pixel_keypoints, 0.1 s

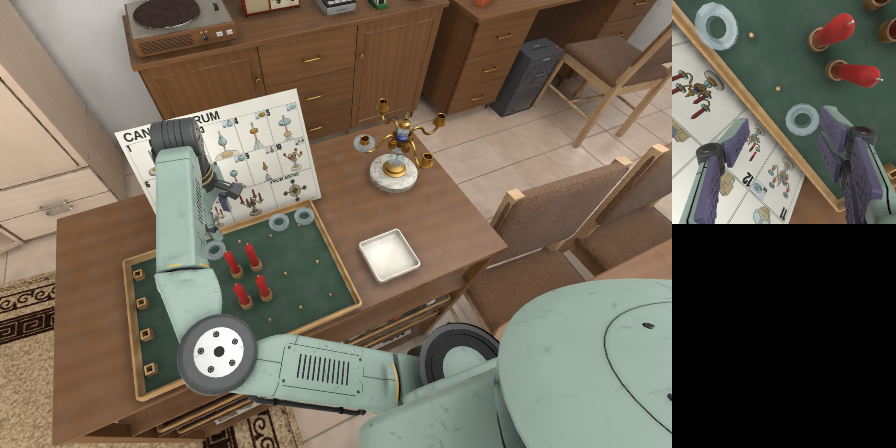R -273 -10 771, -1 55 84, -22 82 -53, 68. Base. Camera 763, 2 -55 -83

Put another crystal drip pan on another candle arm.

R354464517379488514364534514
